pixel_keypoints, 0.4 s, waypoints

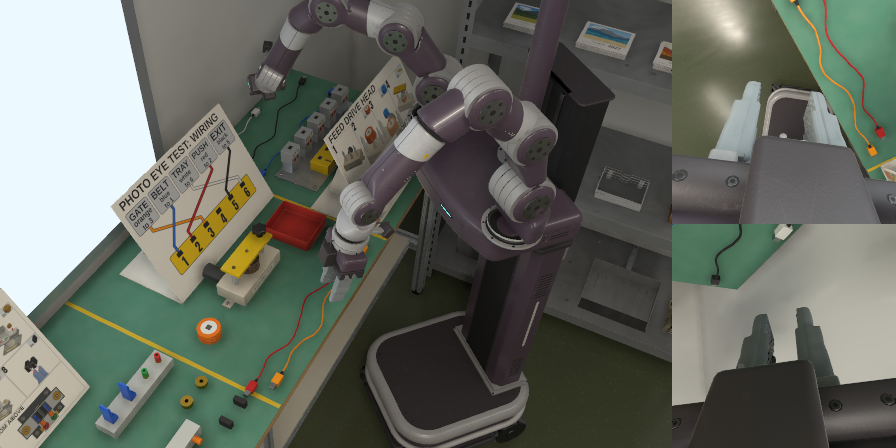R -202 -377 2071, -19 -3 98, -96 20 -18, 22. L -6 123 1478, -23 72 66, -35 -69 63, 40. Base. Camera 1456, 1 -68 -73

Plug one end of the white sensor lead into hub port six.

R410329570417334566402336567 L511528500491575500501608500 B500500500
